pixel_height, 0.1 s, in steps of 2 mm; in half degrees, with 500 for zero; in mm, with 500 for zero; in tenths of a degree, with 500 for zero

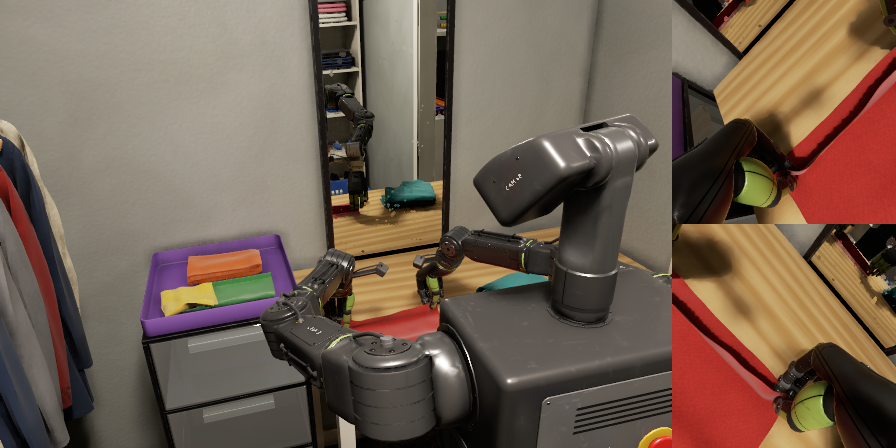R 206 749 1164, 6 99 -12, -46 13 88, 0, tips 14 42 123, 21 54 125, 4 53 124, -13 50 122, -27 52 110. L -19 749 1098, 1 99 -14, 7 -14 -99, 0, tips 15 -38 124, 20 -51 126, 4 -48 126, -13 -47 122, -27 -49 110. Base. Camera 1580, -2 40 92, 100 6 0

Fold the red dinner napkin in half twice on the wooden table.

R429304412498500499500t501503499i500497499m500500500r500500500 L346323412499500500500t503483493i499512495m500505497r500499500l500500500 B500500500
